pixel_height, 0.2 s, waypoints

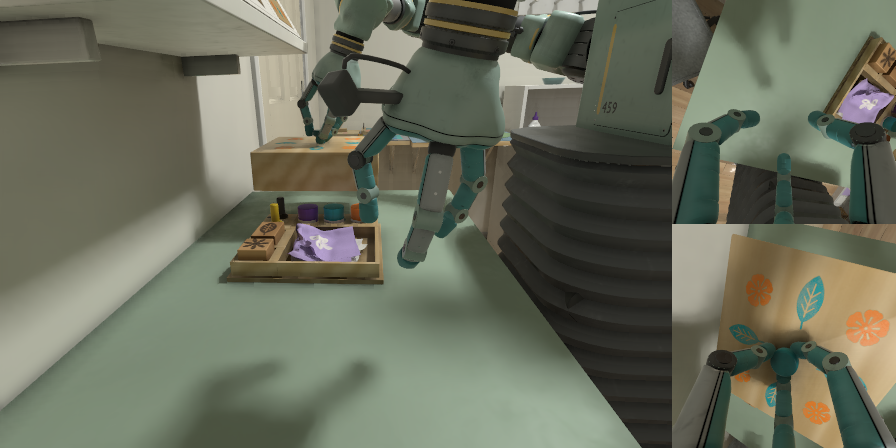R -35 83 752, -35 93 10, 89 36 -28, 20, tips 0 -20 146, 15 8 149, -14 8 149. L 61 122 315, -18 97 19, -79 -26 56, 63, tips 0 39 147, 34 -20 147, -35 -20 147. Base. Camera 261, -1 35 94, 100 3 0

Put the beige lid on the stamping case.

R320136178500496498485t500503500i491496496m508496496 L406226139500500500499t500500500i501499500m499500500 B500500500
